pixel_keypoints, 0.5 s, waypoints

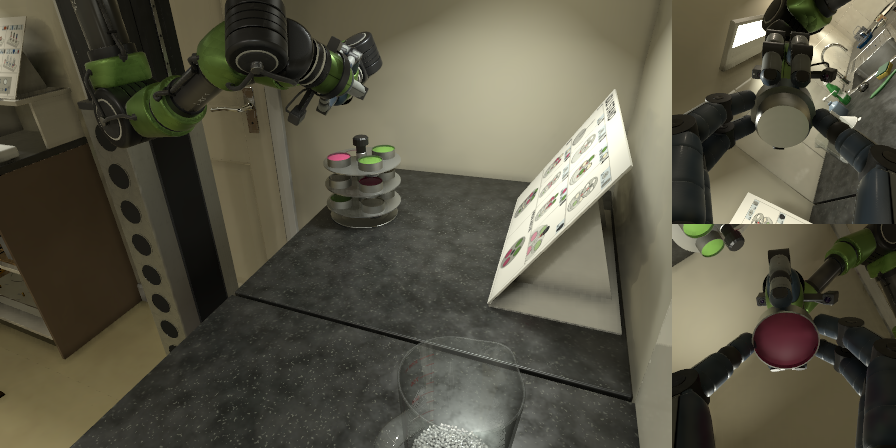R -5 -243 741, 12 -24 96, -88 -47 -1, 45, tips 0 -31 145, 12 31 146, -12 31 146. L -4 -248 762, -12 24 -96, -46 85 27, 44, tips 0 31 145, 12 -30 146, -12 -30 146. Base. Camera 1353, -7 -88 -48

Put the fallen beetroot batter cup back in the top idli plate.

R486271500509291500483269500t500513496i500489498m500489498 L504289500486316504509248497t500511500i500489500m500489500 B500500500
